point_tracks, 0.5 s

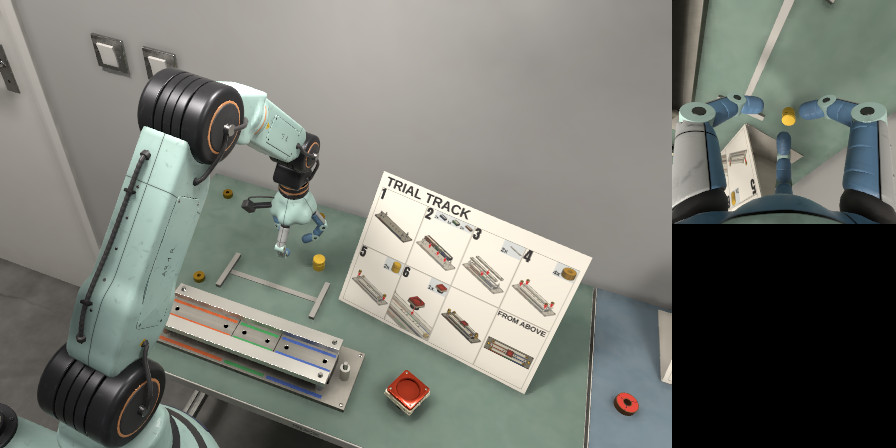R -93 39 1227, -7 71 70, 34 -64 68, 42, tips 0 -33 138, 23 13 132, -24 13 132. Base. Camera 1011, 6 -70 -71
0: (292.4, 200.2, 1.143)
1: (285.7, 251.2, 1.206)
2: (297.2, 232.0, 1.249)
3: (0.000, -0.033, 0.138)
4: (0.023, 0.013, 0.132)
5: (-0.024, 0.013, 0.132)
base: (0.000, 0.000, 0.000)

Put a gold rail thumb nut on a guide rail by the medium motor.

0: (301.6, 184.7, 1.179)
1: (295.6, 233.4, 1.246)
2: (304.9, 217.8, 1.282)
3: (0.000, -0.028, 0.132)
4: (0.021, 0.012, 0.131)
5: (-0.021, 0.012, 0.131)
